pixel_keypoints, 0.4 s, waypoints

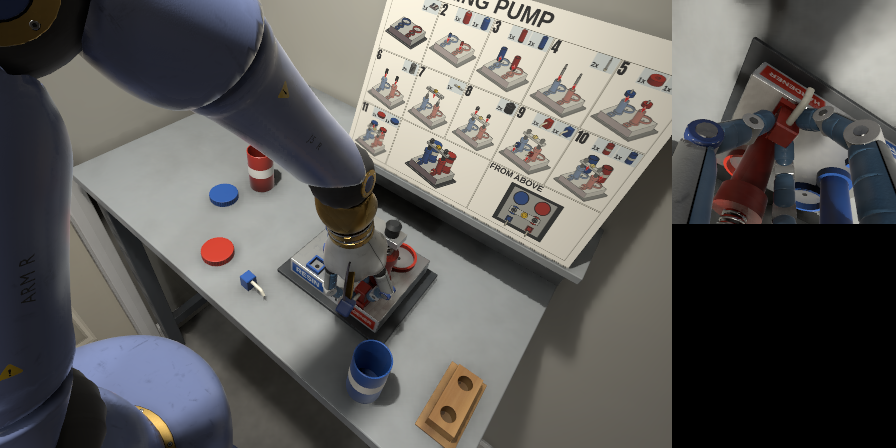R 42 102 617, 15 62 77, -77 -41 48, 20, tips 0 -17 146, 17 10 146, -14 9 146. Base. Camera 589, 8 -68 -73

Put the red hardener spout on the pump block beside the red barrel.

R517529500536605498514584502t500497500i503502500m498502500
